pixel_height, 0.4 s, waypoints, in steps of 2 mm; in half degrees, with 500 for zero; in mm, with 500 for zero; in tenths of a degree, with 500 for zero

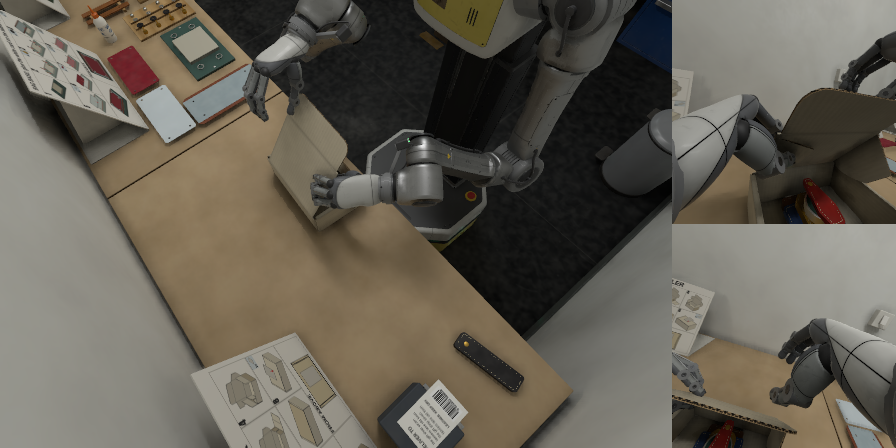R -156 591 523, -15 87 -47, -81 -38 -45, 49, tips 13 18 134, 25 83 136, 6 83 136, -11 83 131. L -76 696 411, -68 56 47, 73 44 53, 2, tips 16 -33 133, 25 -51 135, 8 -52 134, -11 -58 129. Base. Camera 1654, -5 91 40, 100 5 0

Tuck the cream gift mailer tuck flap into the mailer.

R297127532513508506499t500501500i500500500r500500500 L318181478500500500498t490473489i497509496m497515491r500499501 B500500500
